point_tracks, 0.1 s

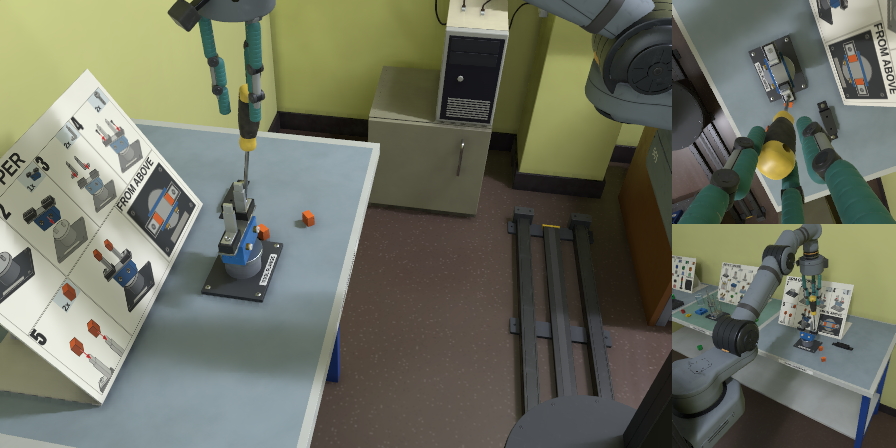R -127 -168 860, -2 73 68, -98 10 -14, 37. Base. Camera 733, -1 -75 -67
0: (235.5, 18.6, 0.778)
1: (263.7, 100.0, 0.864)
2: (221.9, 103.1, 0.855)
base: (0.000, 0.000, 0.000)

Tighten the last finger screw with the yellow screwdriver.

0: (233.6, 21.8, 0.780)
1: (259.1, 107.9, 0.856)
2: (224.4, 101.8, 0.866)
